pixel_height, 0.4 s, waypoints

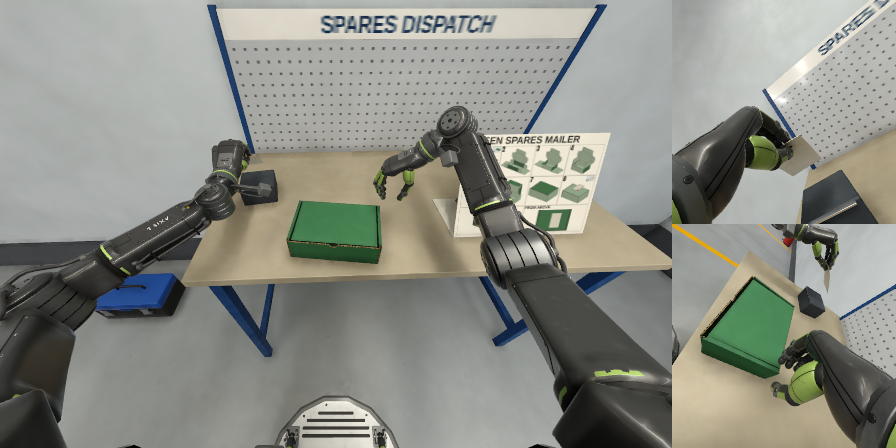R 156 390 500, 0 100 0, -98 0 22, 30, tips 15 24 125, 21 69 126, 4 69 125, -13 70 122, -28 72 109. L -262 328 600, -5 53 85, 4 85 -53, 0, tips 15 -42 124, 21 -54 125, 4 -53 126, -12 -50 121, -27 -50 109. Base. Head 0 45. Camera 535, 0 71 70, 100 0 0

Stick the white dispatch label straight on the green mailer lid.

R390194145500500500501t500500500i500500500m499500501r500500500l500500500 L253159205501503501500t501494498i500503499m500502499r500501500l500500500 B500500500
